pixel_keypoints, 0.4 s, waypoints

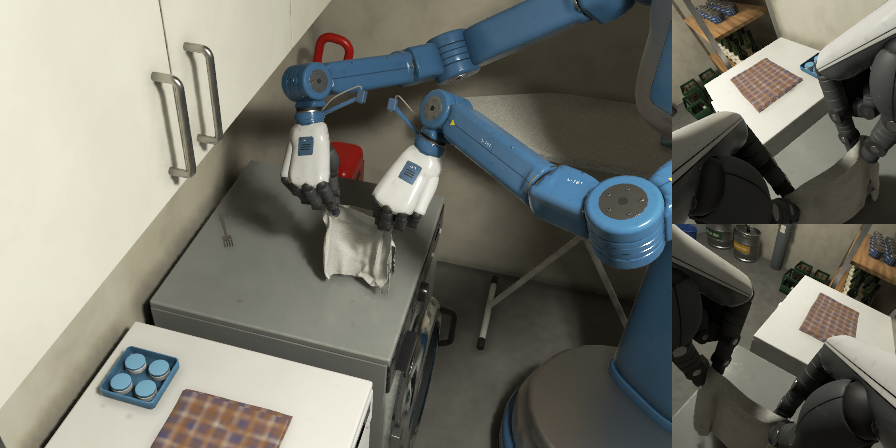R -4 -38 1588, 27 68 68, -24 73 -64, 0, tips 19 54 177, 24 73 179, 9 64 89, -14 62 79, -31 60 72. L 105 -5 1550, -11 58 80, 53 -65 55, 0, tips 18 -53 178, 23 -73 178, 9 -64 89, -14 -61 79, -31 -60 71. Camera 2044, 0 -77 -64

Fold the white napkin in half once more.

R489402507505462502501473500t504522492i503478491m500500500r499500500l501500500 L558444491553494491545504489t505480494i503519493m500500500r500499500l500500500
